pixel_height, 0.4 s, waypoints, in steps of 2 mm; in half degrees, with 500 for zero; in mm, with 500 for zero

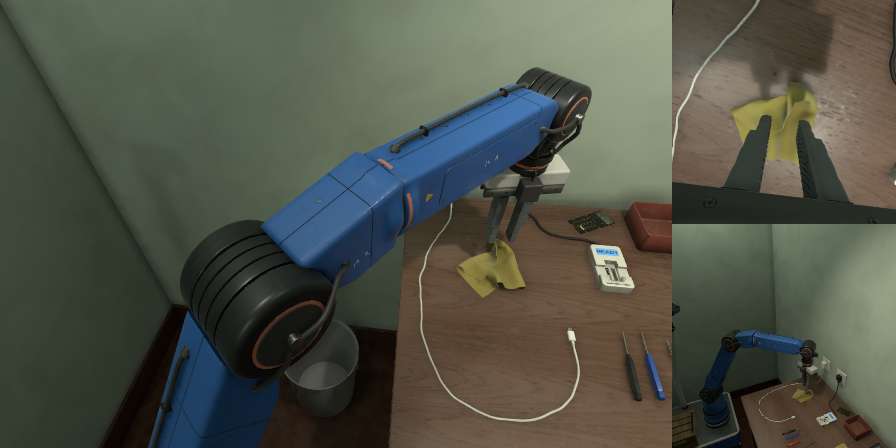R 285 604 550, -1 100 0, 100 1 5, 28. Camera 1449, -3 71 70, 100 5 0

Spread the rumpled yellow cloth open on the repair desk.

R499237418500500499500
